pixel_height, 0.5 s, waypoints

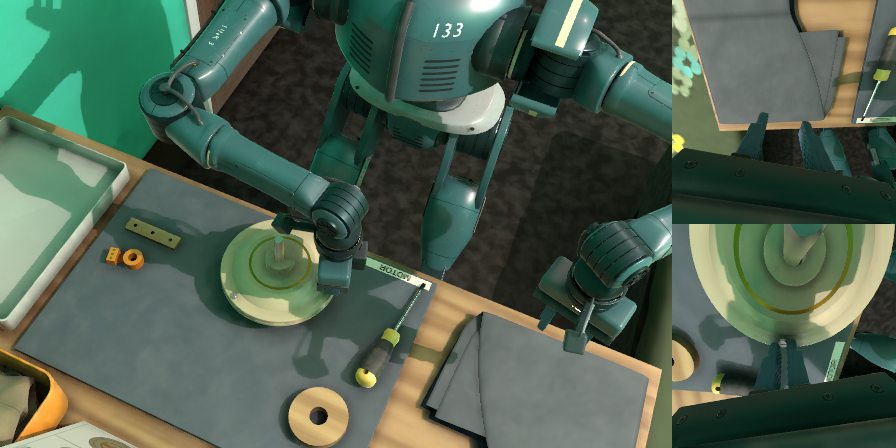R 36 1027 565, -1 100 1, 9 -1 100, 9. L 346 913 432, 0 100 0, -77 0 64, 40. Base. Camera 1104, 3 83 55, 100 -4 0

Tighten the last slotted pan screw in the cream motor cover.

R330286076501637501497 L560331190500500500500 B500500500
